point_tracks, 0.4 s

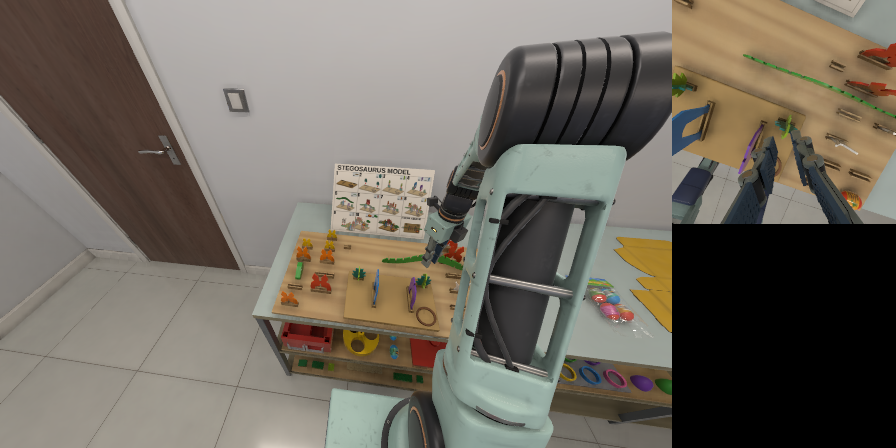R 297 110 702, 0 73 68, 88 -33 35, 22. Base. Camera 735, 0 -73 -68
0: (442.1, 231.0, 0.620)
1: (424.8, 260.6, 0.695)
2: (434.6, 255.4, 0.710)
base: (0.000, 0.000, 0.000)

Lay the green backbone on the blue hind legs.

0: (446.7, 224.5, 0.644)
1: (431.2, 254.8, 0.716)
2: (437.2, 247.5, 0.738)
